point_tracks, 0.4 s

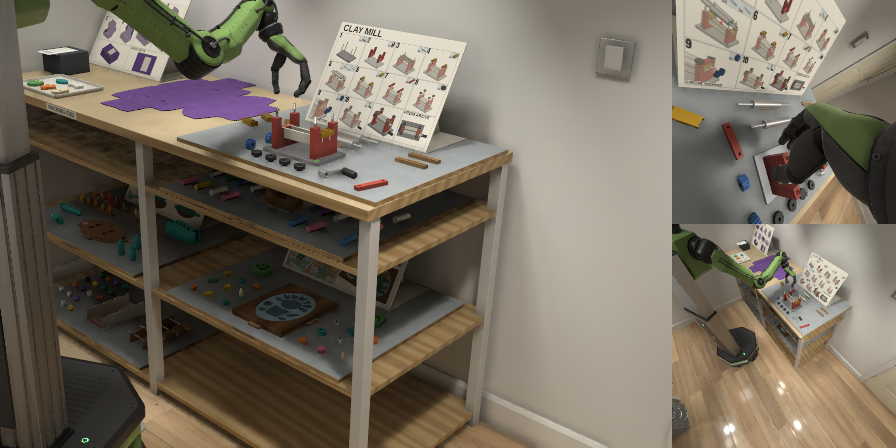R -125 -342 2144, -16 98 15, 99 16 3, 36, tips 15 21 125, 21 72 126, 4 72 125, -13 73 122. Base. Camera 652, 3 -92 -38
0: (293.3, 42.3, 2.126)
1: (275.5, 87.8, 2.144)
2: (297.0, 91.3, 2.145)
3: (0.015, 0.021, 0.125)
4: (0.021, 0.072, 0.126)
5: (0.004, 0.072, 0.125)
6: (-0.013, 0.073, 0.122)
base: (0.000, 0.000, 0.000)

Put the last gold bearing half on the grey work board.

0: (319.0, 44.9, 2.053)
1: (298.0, 91.0, 2.070)
2: (318.8, 95.2, 2.053)
4: (0.021, 0.073, 0.126)
